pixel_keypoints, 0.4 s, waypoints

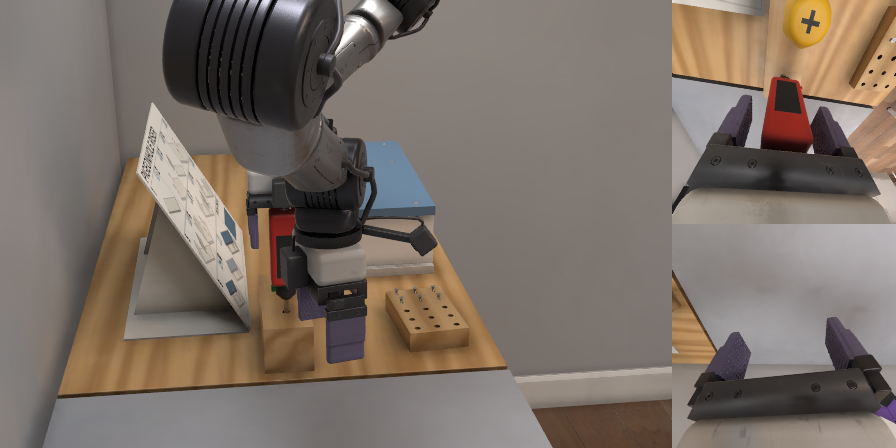R -7 110 1059, 1 93 35, 31 33 -89, 94. L -72 15 1391, 1 93 36, 99 -5 9, 72. Base. Camera 1477, -1 -93 -36

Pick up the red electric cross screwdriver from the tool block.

R491496500478620500510688500 L445399502480519502415524502 B500500500
